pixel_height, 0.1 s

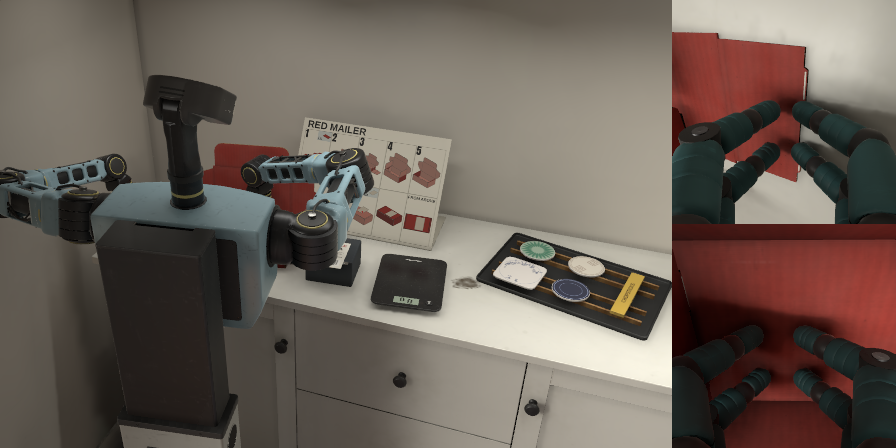R -180 1041 1631, 2 100 0, -99 2 13, 20, tips 19 -22 129, 19 15 129, -19 15 129, -19 -19 129. L -476 1036 1659, 43 90 -6, -89 44 12, 8, tips 18 13 132, 19 -10 131, -19 -11 131, -19 14 131. Base. Camera 1056, 1 51 86, 100 -1 0

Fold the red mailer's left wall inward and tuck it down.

R262248002500500501508t500499501i500507502m500507502r500497501 L155232031498500492495t501496499i500503499m500504499r500495499 B500500500
